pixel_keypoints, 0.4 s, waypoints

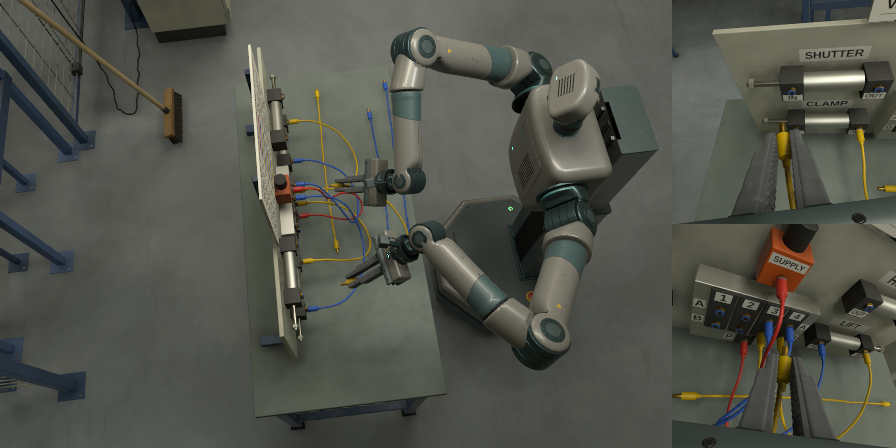R 12 -113 1760, -69 0 72, 4 -100 4, 14. L 43 147 1565, -66 45 60, -26 -89 38, 14. Base. Camera 2715, -4 -38 -93

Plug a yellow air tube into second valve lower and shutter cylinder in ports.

R518475548489486544488476543 L529570512497585513497596516 B500500500
